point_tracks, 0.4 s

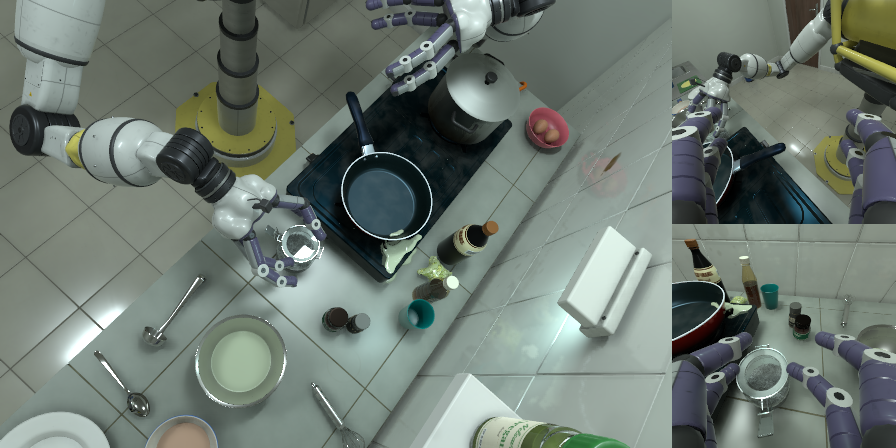R -92 73 1032, 61 62 50, -48 79 -39, 104, tips 29 -65 235, 29 64 234, -29 16 235, -29 -94 234. L 120 -426 1038, -94 27 19, -15 -86 48, 202, tips 29 117 235, 29 -117 234, -29 -117 234, -29 117 234. Camera 1135, 22 -32 -92
0: (260.6, 222.8, 0.972)
1: (309.1, 233.3, 1.056)
2: (282.1, 275.9, 1.008)
3: (0.029, -0.065, 0.235)
4: (0.029, 0.064, 0.234)
5: (-0.029, 0.016, 0.235)
6: (-0.029, -0.094, 0.234)
10: (435.4, 25.6, 1.015)
11: (376.4, 14.3, 1.092)
12: (395.8, 76.5, 0.985)
13: (0.029, 0.117, 0.235)
14: (0.029, -0.117, 0.234)
15: (-0.029, -0.117, 0.234)
16: (-0.029, 0.117, 0.234)

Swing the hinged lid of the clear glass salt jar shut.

0: (260.6, 222.9, 0.974)
1: (311.5, 229.4, 1.062)
2: (279.2, 280.5, 1.005)
3: (0.029, -0.091, 0.235)
5: (-0.029, 0.027, 0.234)
6: (-0.029, -0.102, 0.234)
10: (435.4, 25.7, 1.015)
11: (376.4, 14.4, 1.092)
12: (395.8, 76.5, 0.985)
